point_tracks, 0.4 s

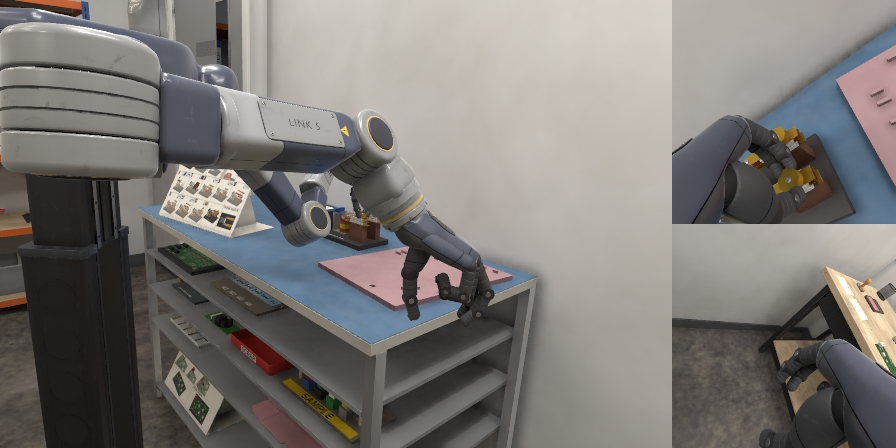R 134 112 600, -3 97 25, 100 4 -2, 49, tips 15 14 125, 24 79 126, 6 78 125, -10 40 66, -21 40 60. L 79 -34 1417, -3 96 26, -72 16 -67, 17, tips 19 -31 124, 23 -64 125, 6 -62 125, -10 -43 56, -22 -42 50. Base. Camera 428, 4 -97 -25
0: (447.5, 219.8, 0.571)
1: (412.0, 309.0, 0.601)
2: (465.9, 311.3, 0.599)
3: (0.015, 0.014, 0.125)
4: (0.024, 0.079, 0.126)
5: (0.006, 0.078, 0.125)
6: (-0.010, 0.040, 0.066)
7: (-0.021, 0.040, 0.060)
10: (362.6, 172.7, 1.386)
11: (356.7, 212.8, 1.405)
12: (365.0, 211.0, 1.429)
13: (0.019, -0.031, 0.124)
14: (0.023, -0.064, 0.125)
15: (0.006, -0.062, 0.125)
16: (-0.010, -0.043, 0.056)
17: (-0.022, -0.042, 0.050)
base: (0.000, 0.000, 0.000)

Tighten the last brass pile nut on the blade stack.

0: (447.2, 219.8, 0.571)
1: (411.8, 309.0, 0.601)
2: (465.7, 311.3, 0.599)
3: (0.015, 0.014, 0.124)
7: (-0.022, 0.040, 0.059)
10: (362.0, 172.5, 1.386)
11: (357.8, 212.2, 1.410)
12: (363.2, 211.3, 1.424)
13: (0.013, -0.058, 0.112)
14: (0.021, -0.051, 0.120)
15: (0.006, -0.049, 0.119)
16: (-0.010, -0.043, 0.055)
17: (-0.021, -0.041, 0.051)
